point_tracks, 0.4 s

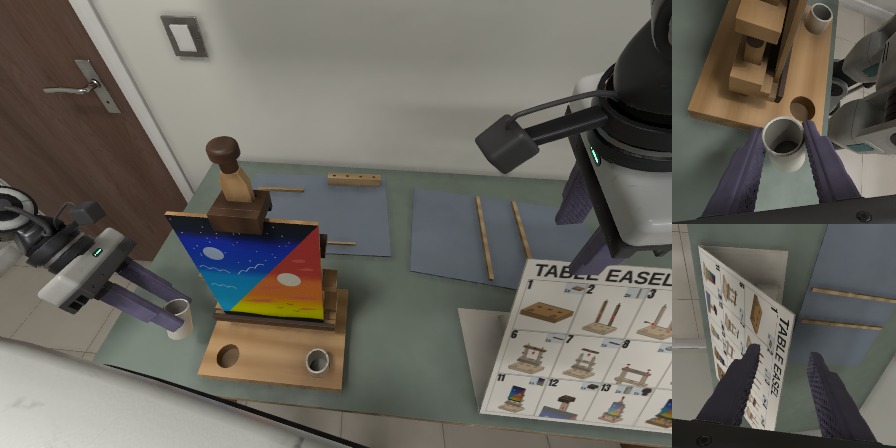R 264 17 300, 42 45 79, 11 -89 45, 49. L -275 153 478, 59 64 49, 19 48 -86, 39. Base. Head 15 50. Camera 1364, 0 -64 -77
0: (622.6, 174.0, 0.205)
1: (587.0, 269.6, 0.284)
2: (568.7, 211.5, 0.315)
10: (107.5, 273.0, 0.419)
11: (171.2, 324.5, 0.452)
12: (181.5, 298.8, 0.503)
base: (0.000, 0.000, 0.000)
head: (0.262, 0.871)

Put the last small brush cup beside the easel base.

10: (136.1, 316.3, 0.399)
11: (210.1, 347.4, 0.452)
12: (214.6, 335.0, 0.465)
